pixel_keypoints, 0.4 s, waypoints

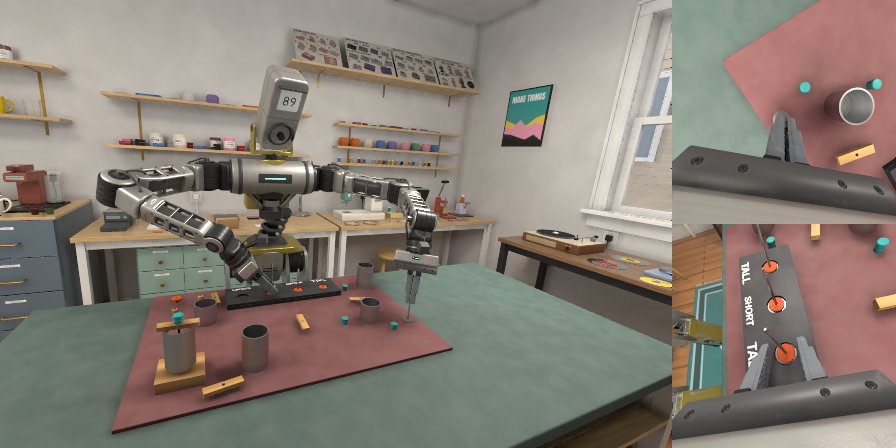R -188 184 895, 57 70 42, 38 22 -90, 35. L 196 197 812, -18 98 -10, -93 -14 35, 2. Base. Camera 1269, 6 -97 -22

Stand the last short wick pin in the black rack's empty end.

R402499471430539474434548472 L578484475568550473573552476
